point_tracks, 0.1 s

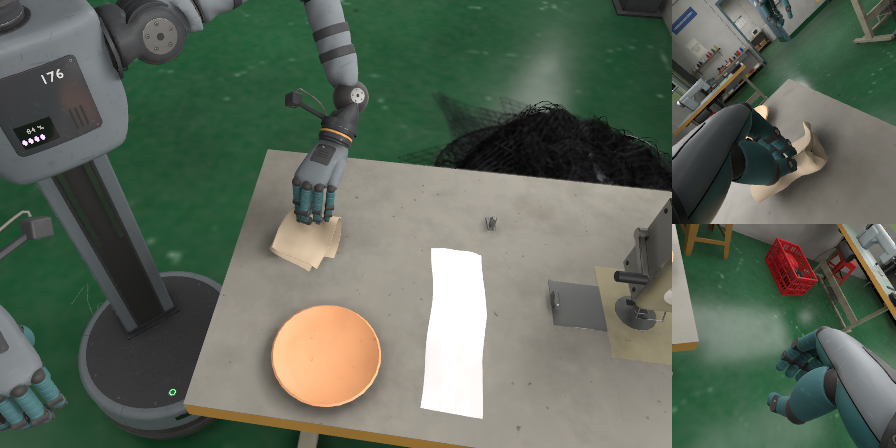R -356 203 656, -1 63 77, 60 62 -50, 28, tips 15 25 124, 21 68 125, 4 68 125, -12 68 122, -28 71 109. L -56 -17 958, -14 83 54, 38 -45 80, 0, tips 15 -39 125, 21 -53 126, 4 -53 126, -12 -47 122, -28 -49 110. Camera 782, 1 -63 -77
0: (-0.3, 343.0, 0.563)
1: (40.3, 372.7, 0.668)
2: (52.9, 403.0, 0.644)
3: (0.015, 0.025, 0.124)
4: (0.021, 0.068, 0.125)
5: (0.004, 0.068, 0.125)
6: (-0.012, 0.068, 0.122)
7: (-0.028, 0.071, 0.109)
10: (311.9, 153.2, 0.893)
11: (306.3, 210.9, 0.966)
12: (301.5, 215.7, 0.950)
13: (0.015, -0.039, 0.125)
14: (0.021, -0.053, 0.126)
15: (0.004, -0.053, 0.126)
16: (-0.012, -0.047, 0.122)
17: (-0.028, -0.049, 0.110)

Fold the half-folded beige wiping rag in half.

0: (-0.1, 342.7, 0.564)
1: (40.3, 372.4, 0.668)
2: (53.0, 402.8, 0.644)
4: (0.021, 0.069, 0.125)
5: (0.005, 0.069, 0.125)
10: (321.0, 148.4, 0.929)
11: (313.7, 206.1, 0.996)
12: (309.2, 210.2, 0.979)
13: (0.016, -0.055, 0.120)
14: (0.020, -0.043, 0.123)
15: (0.004, -0.049, 0.124)
17: (-0.028, -0.050, 0.110)
